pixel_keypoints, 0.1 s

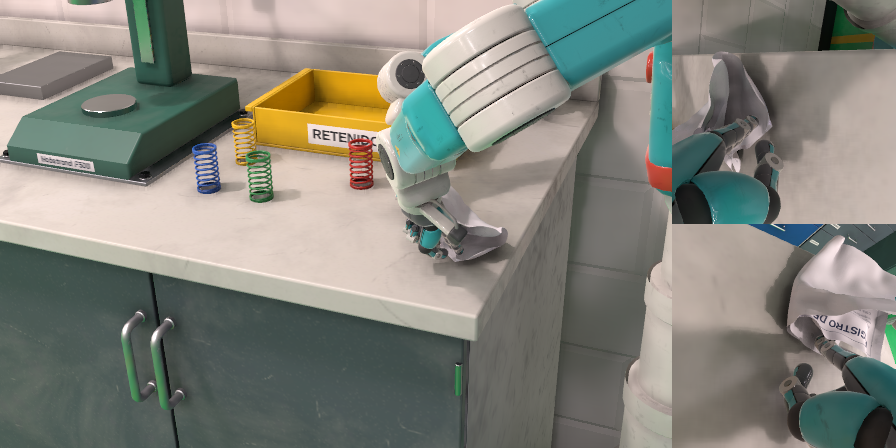R 107 -17 1085, 2 81 58, 13 58 -81, 0, tips 21 55 58, 17 97 61, 3 27 42, -7 24 39, -14 25 36. L 86 46 928, -33 84 44, -65 13 -75, 33, tips 20 -55 58, 17 -94 65, 3 -101 67, -6 -25 39, -16 -24 36. Camera 1324, -4 -89 -45

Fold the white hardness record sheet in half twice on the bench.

R588356500582474502586488502t500500499i500494506m500500500r501500501l501499500 L622429504562581502594566505t500500500i500500499m500500500r500500500l500500501
